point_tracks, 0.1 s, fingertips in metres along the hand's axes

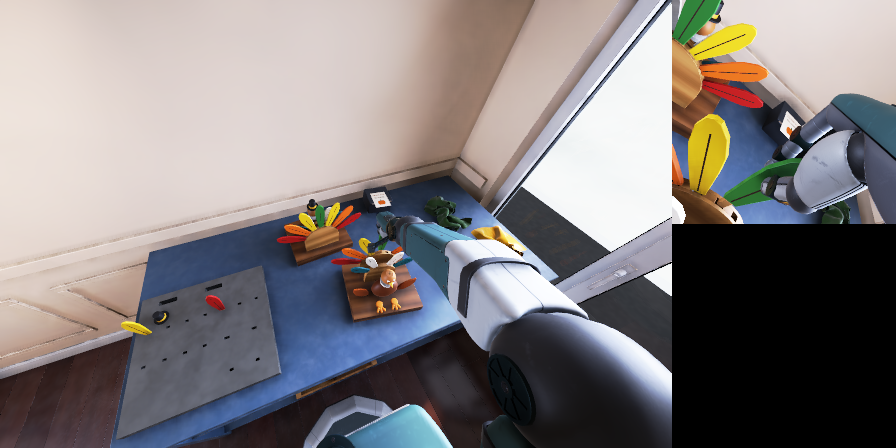R 155 39 739, 10 54 84, -14 -82 55, 2, tips 15 37 124, 21 53 126, 4 55 125. Base. Head 70 50. Camera 855, 0 -64 -77
0: (385.3, 214.1, 0.638)
1: (382.8, 237.8, 0.733)
2: (381.1, 232.1, 0.745)
3 thumb: (0.015, 0.037, 0.124)
4 index: (0.021, 0.053, 0.126)
5 middle: (0.004, 0.055, 0.125)
base: (0.000, 0.000, 0.000)
head: (1.221, 0.874)

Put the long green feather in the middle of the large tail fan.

0: (385.5, 213.8, 0.639)
1: (382.6, 237.3, 0.734)
2: (381.1, 232.1, 0.745)
3 thumb: (0.016, 0.046, 0.121)
4 index: (0.020, 0.046, 0.123)
5 middle: (0.004, 0.053, 0.124)
base: (0.000, 0.000, 0.001)
